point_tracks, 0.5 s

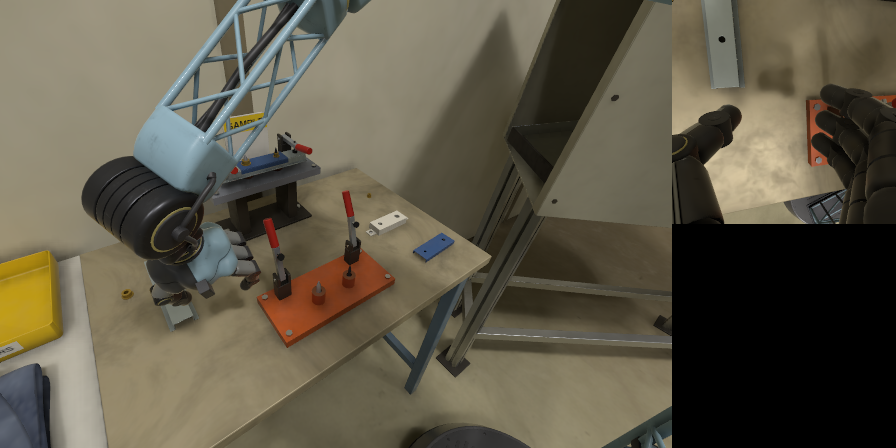R -222 104 570, -10 44 89, 85 -43 30, 80, tips 0 -58 176, 30 45 178, 0 45 178, -30 45 178. Base. Camera 583, 5 -79 -62
0: (193.4, 258.0, 0.463)
1: (186.6, 293.6, 0.556)
2: (239.6, 267.3, 0.585)
3: (0.000, -0.058, 0.176)
4: (0.030, 0.045, 0.178)
5: (0.000, 0.045, 0.178)
6: (-0.030, 0.045, 0.178)
base: (0.000, 0.000, 0.000)

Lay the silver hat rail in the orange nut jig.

0: (148.7, 237.4, 0.545)
1: (148.7, 285.8, 0.614)
2: (192.3, 266.5, 0.650)
3: (0.000, -0.048, 0.176)
4: (0.030, 0.041, 0.178)
5: (0.000, 0.040, 0.178)
6: (-0.030, 0.040, 0.178)
